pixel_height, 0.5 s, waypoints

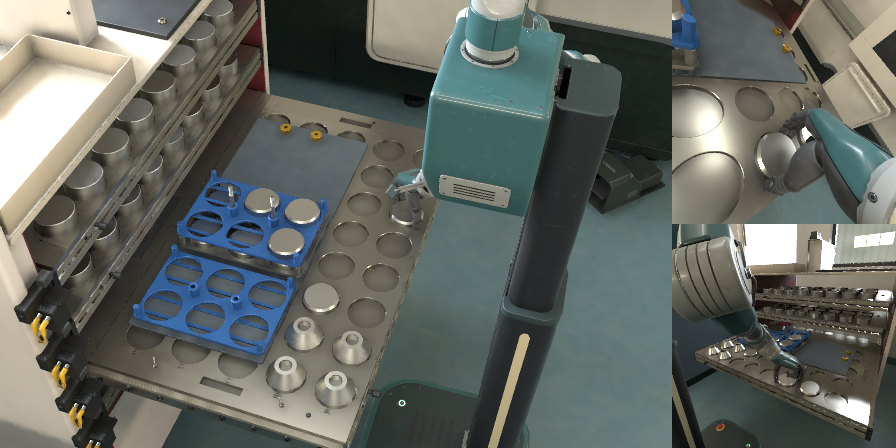R 171 1370 1325, 0 100 1, -37 -1 93, 73, tips 14 -2 124, 24 86 125, 6 87 125, -10 40 66, -22 39 60. Base. Camera 1394, 1 73 68, 100 -1 0

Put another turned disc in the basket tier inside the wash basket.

R406210022500500500480t503541496i498479498m500482497r500500494l502500495 B500500500
